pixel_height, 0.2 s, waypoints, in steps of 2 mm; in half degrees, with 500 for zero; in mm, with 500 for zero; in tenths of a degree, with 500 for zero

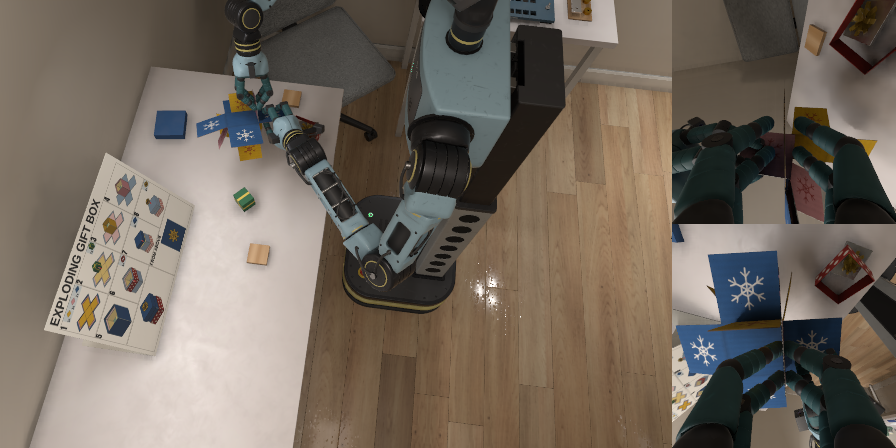R -179 1071 753, 2 91 -42, 98 6 19, 0, tips 19 -6 129, 19 5 130, -19 7 130, -19 -4 130. L -137 1105 733, -44 45 78, 2 87 -50, 20, tips 18 18 131, 19 -18 131, -19 -18 131, -19 17 131. Base. Camera 2118, 2 93 37, 100 -2 0

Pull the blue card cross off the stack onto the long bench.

R254101523t500518490i500470479m500472481r501528480 L272115506t500500500i500500500m500500500r500500500 B500500500
